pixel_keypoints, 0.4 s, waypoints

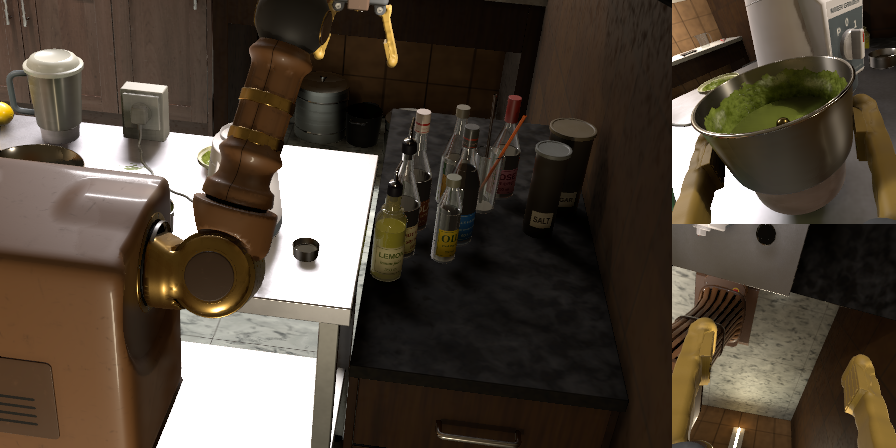R 31 -268 1438, -7 85 52, 99 12 -7, 100. L -361 4 1670, 70 -27 67, 71 41 -57, 98. Camera 1857, 6 -85 -52

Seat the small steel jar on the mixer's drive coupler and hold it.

R525139500481240500556252500 L247528499321518501288483497
